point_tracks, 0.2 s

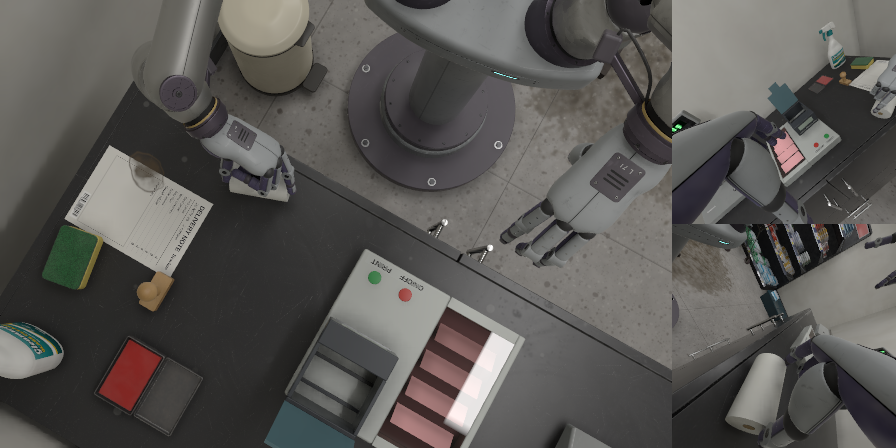R -127 -66 958, -7 53 85, 96 27 -9, 55, tips 16 -2 137, 27 106 140, 6 32 89, -11 29 78. L 249 -29 692, 0 10 100, 59 -80 8, 106, tips 17 12 136, 28 -115 137, 5 -116 138, -18 -116 134. Camera 1888, 0 -9 -100
0: (254.0, 134.3, 0.856)
1: (235.6, 176.6, 0.961)
2: (279.0, 188.6, 0.955)
3: (0.016, -0.002, 0.137)
4: (0.027, 0.106, 0.140)
5: (0.006, 0.032, 0.089)
6: (-0.011, 0.029, 0.078)
10: (590.8, 181.7, 0.573)
11: (576.0, 156.3, 0.697)
12: (516.0, 241.5, 0.687)
13: (0.017, 0.012, 0.136)
14: (0.028, -0.115, 0.137)
15: (0.005, -0.116, 0.138)
16: (-0.018, -0.116, 0.134)

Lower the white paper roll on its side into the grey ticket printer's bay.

0: (254.2, 134.4, 0.857)
1: (239.8, 177.8, 0.961)
2: (274.4, 187.5, 0.956)
3: (0.017, 0.017, 0.139)
4: (0.027, 0.087, 0.142)
5: (0.005, 0.031, 0.084)
6: (-0.011, 0.028, 0.073)
10: (590.8, 181.7, 0.573)
11: (576.0, 156.2, 0.697)
12: (515.9, 241.4, 0.687)
